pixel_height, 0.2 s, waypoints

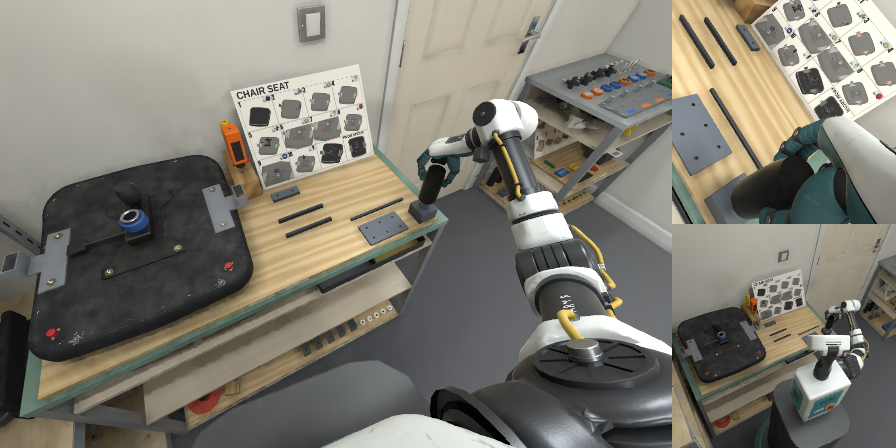R 263 512 569, 0 100 1, -82 0 58, 42, tips 15 18 124, 24 74 126, 6 75 125, -10 40 61, -20 40 55. Base. Head -20 50. Camera 677, 0 78 63, 100 0 0

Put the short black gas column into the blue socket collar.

R433177165500500500485t503534490i498481496m500483495r500500497l500500498
